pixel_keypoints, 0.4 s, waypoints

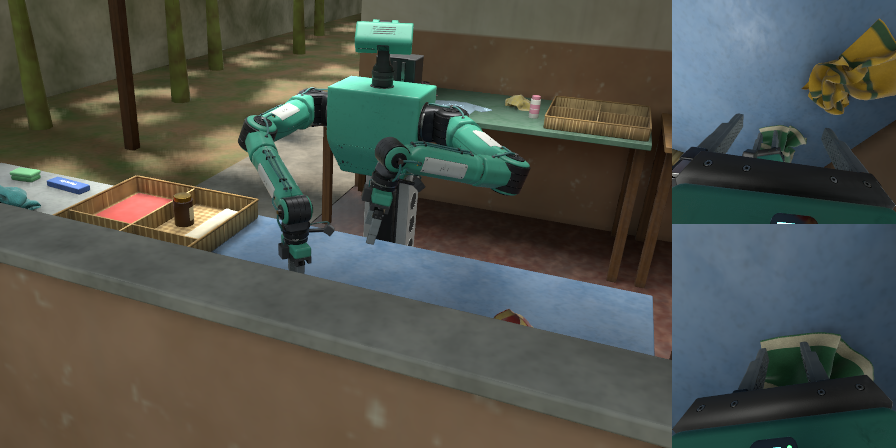R -108 152 1768, -2 91 42, 40 39 -83, 45. L 89 14 1669, -24 88 41, -2 42 -91, 110. Base. Camera 903, 2 -91 -41

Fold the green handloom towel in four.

R459532504 L545444500 B500500500
